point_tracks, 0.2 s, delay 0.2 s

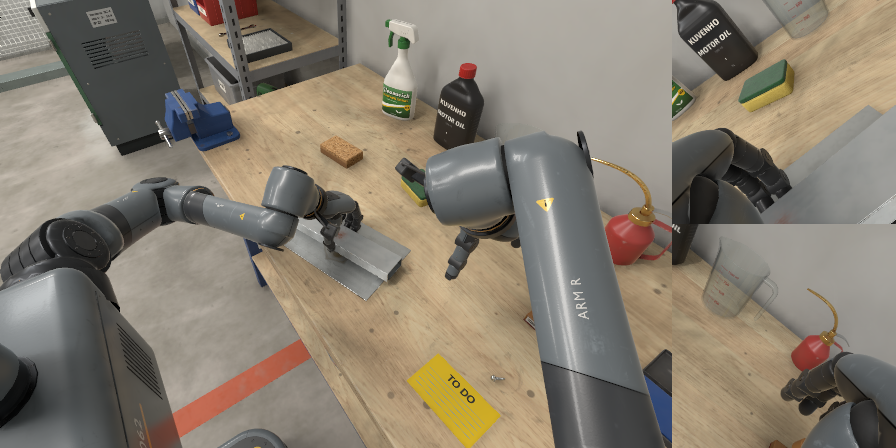R 214 42 545, 4 68 73, 85 -41 34, 96, tips 17 -13 122, 29 106 124, 6 107 125, -18 107 121. L 12 25 799, 5 68 73, -64 58 -50, 47, tips 17 -13 124, 26 -76 125, 6 -76 125, -15 -76 121. Camera 1535, -4 -68 -73
0: (506.1, 189.7, 0.458)
1: (452.6, 269.9, 0.526)
2: (509.8, 234.9, 0.565)
3: (0.017, -0.013, 0.122)
4: (0.029, 0.106, 0.124)
5: (0.006, 0.107, 0.125)
6: (-0.018, 0.107, 0.121)
10: (338.3, 192.8, 0.712)
11: (330.6, 244.3, 0.782)
12: (350.5, 225.6, 0.816)
13: (0.017, -0.013, 0.124)
14: (0.026, -0.076, 0.125)
15: (0.006, -0.076, 0.125)
16: (-0.015, -0.076, 0.121)

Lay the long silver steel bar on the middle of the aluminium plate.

0: (506.2, 190.1, 0.457)
1: (452.6, 270.3, 0.525)
2: (509.9, 235.2, 0.564)
10: (340.5, 193.4, 0.712)
11: (334.8, 242.6, 0.787)
12: (350.2, 228.1, 0.813)
13: (0.018, -0.034, 0.121)
14: (0.025, -0.066, 0.123)
15: (0.006, -0.069, 0.123)
16: (-0.015, -0.073, 0.121)
